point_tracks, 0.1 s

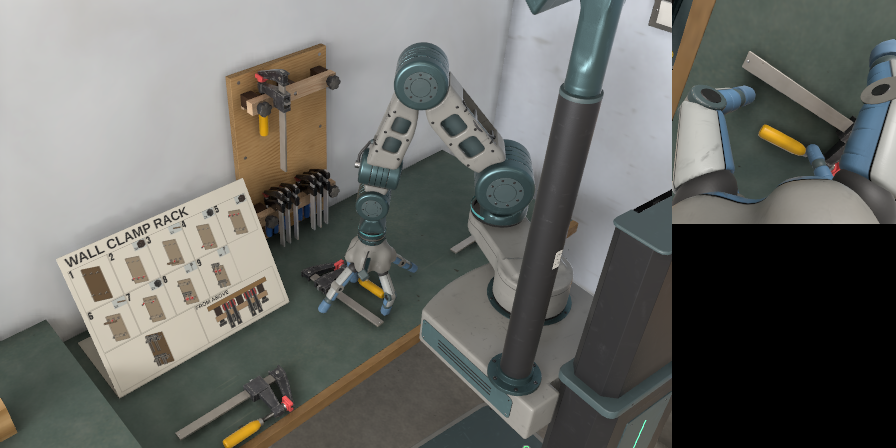R 76 155 1596, -1 79 61, -54 -52 66, 105, tips 0 -62 157, 122 0 139, 0 62 157, -124 0 138. Base. Camera 1119, 0 -79 -61
0: (370.2, 250.6, 1.522)
1: (384.4, 307.4, 1.554)
2: (352.9, 275.6, 1.637)
3: (0.000, -0.062, 0.157)
4: (0.122, 0.000, 0.139)
5: (0.000, 0.062, 0.157)
6: (-0.124, 0.000, 0.138)
base: (0.000, 0.000, 0.000)

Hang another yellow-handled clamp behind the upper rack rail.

0: (377.7, 249.1, 1.527)
1: (391.7, 305.7, 1.558)
2: (360.2, 274.3, 1.641)
4: (0.123, 0.000, 0.138)
5: (0.000, 0.061, 0.157)
